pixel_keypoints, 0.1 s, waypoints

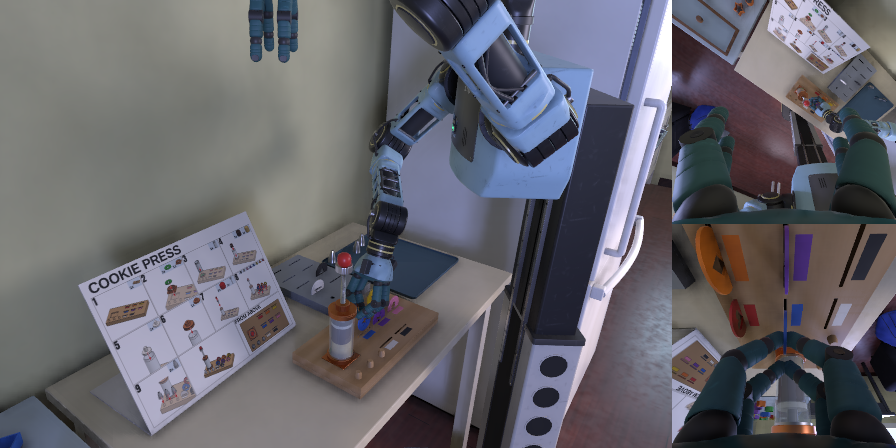R 58 199 1161, -27 96 8, 80 27 -54, 0, tips 19 -5 130, 19 8 130, -19 5 130, -19 -4 130. L -87 -256 746, -2 91 41, 2 -41 91, 112, tips 19 66 131, 19 -66 131, -19 -66 131, -19 66 131. Base. Camera 745, 2 -91 -41

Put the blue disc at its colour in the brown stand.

R539559501520632503529638500t500519489i499467477m500472480r500528480 L437117501444229500433243501 B500500500
